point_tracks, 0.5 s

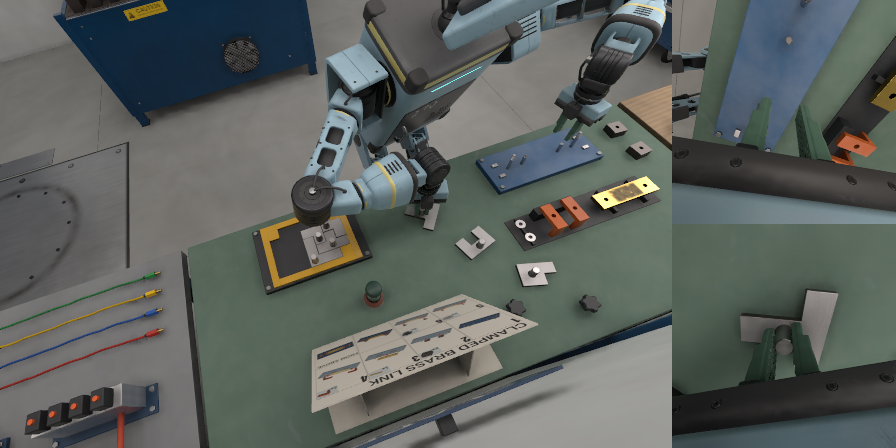R 259 -41 1008, 11 50 86, 99 -3 -11, 18. L 648 -262 949, 10 50 86, 50 72 -48, 28. Base. Camera 1754, -10 -50 -86
0: (425.7, 185.9, 0.904)
1: (414.3, 209.8, 1.010)
2: (427.1, 209.3, 1.006)
10: (585.8, 96.0, 0.846)
11: (570.1, 136.0, 0.937)
12: (556.0, 126.0, 0.961)
base: (0.000, 0.000, 0.000)

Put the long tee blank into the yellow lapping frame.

0: (421.7, 179.8, 0.845)
1: (413.4, 206.3, 0.949)
2: (420.4, 204.7, 0.949)
10: (585.8, 96.0, 0.846)
11: (570.1, 136.0, 0.937)
12: (555.9, 126.1, 0.960)
